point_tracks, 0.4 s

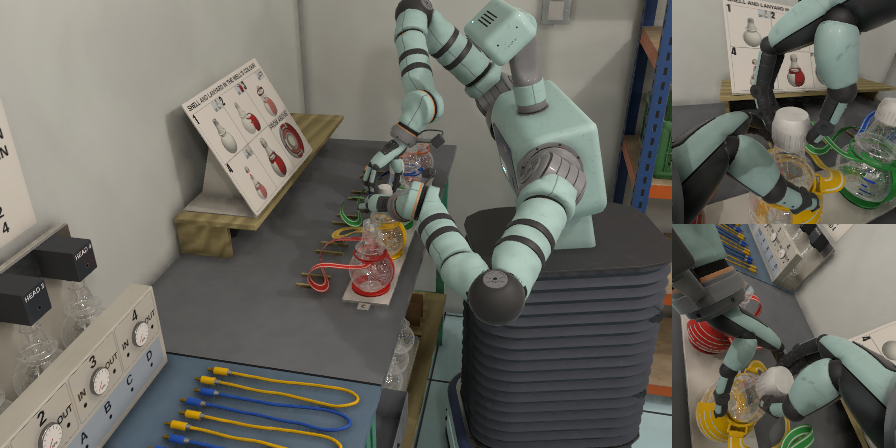R 108 -74 1475, 4 88 47, -94 19 -29, 30, tips 15 18 104, 20 62 105, 5 60 104. L 111 -31 1496, 19 21 96, 96 15 -22, 71, tips 13 2 104, 20 -81 105, 5 -81 105. Base. Camera 1596, -5 -88 -47
0: (383.1, 139.4, 1.419)
1: (393.6, 188.1, 1.482)
2: (373.1, 192.1, 1.468)
3: (0.015, 0.018, 0.104)
4: (0.020, 0.062, 0.105)
5: (0.005, 0.060, 0.104)
10: (377.1, 196.0, 1.381)
11: (403.7, 212.0, 1.486)
12: (364.6, 206.4, 1.506)
13: (0.013, 0.002, 0.104)
14: (0.020, -0.081, 0.105)
15: (0.005, -0.081, 0.105)
base: (0.000, 0.000, 0.000)

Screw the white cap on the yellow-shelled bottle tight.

0: (383.0, 139.2, 1.419)
1: (390.5, 188.4, 1.480)
2: (376.2, 191.2, 1.470)
3: (0.014, 0.021, 0.104)
4: (0.020, 0.060, 0.105)
5: (0.005, 0.059, 0.104)
10: (377.1, 196.1, 1.381)
11: (403.7, 212.1, 1.486)
12: (364.6, 206.5, 1.506)
13: (0.013, 0.003, 0.104)
